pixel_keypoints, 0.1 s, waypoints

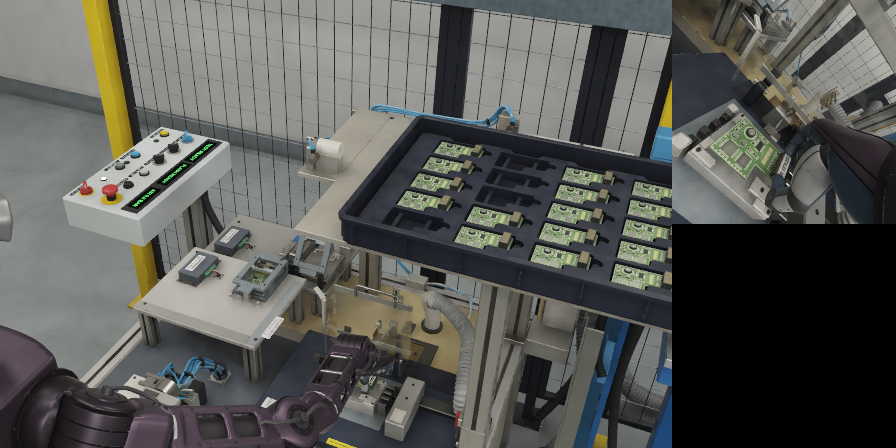R 74 329 1530, 10 84 54, 40 -53 75, 16, tips 14 19 91, 14 58 92, 5 38 53, -8 35 47, -19 36 42. Camera 1212, 0 -82 -57

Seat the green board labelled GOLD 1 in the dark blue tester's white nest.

R531671501533741504538731497t499512495i502487495r499501499l500499501
